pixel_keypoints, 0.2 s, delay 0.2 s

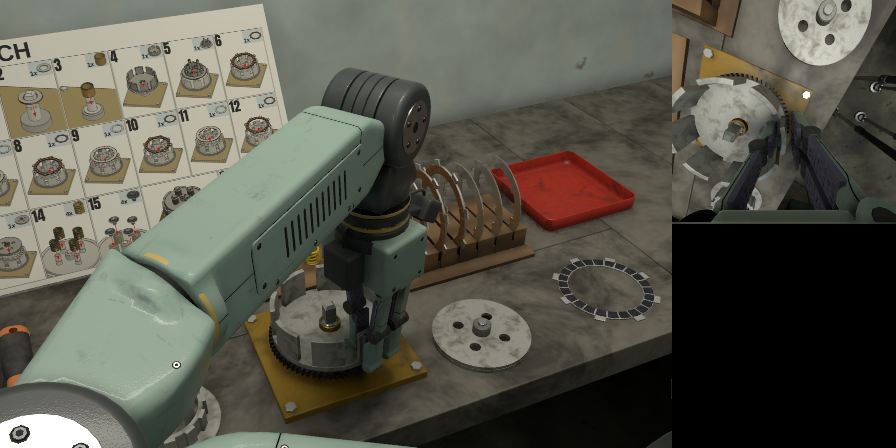R 34 116 679, 1 82 58, 70 41 -59, 18. Base. Camera 538, -3 -82 -57

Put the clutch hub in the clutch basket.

R536520494522652493546677497 B500500500
